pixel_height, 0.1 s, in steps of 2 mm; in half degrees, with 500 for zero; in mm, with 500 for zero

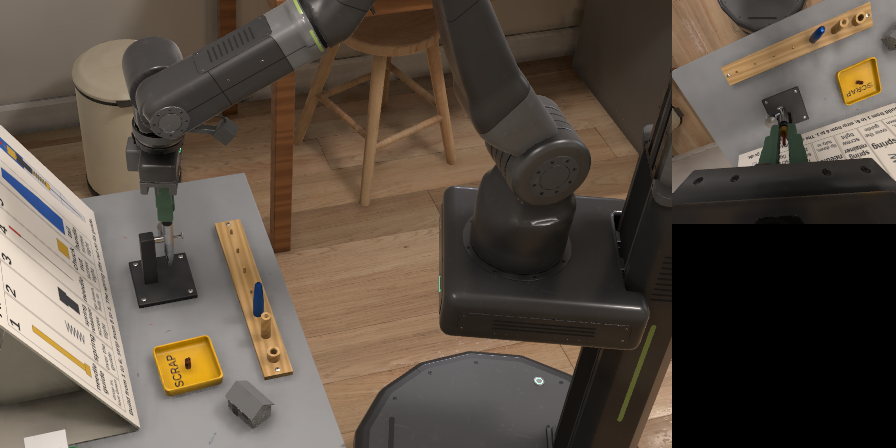R -183 1049 1132, 0 100 0, 1 0 -100, 10. Camera 1991, 3 69 73, 100 -5 0

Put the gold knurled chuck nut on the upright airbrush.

R165209470500500500490
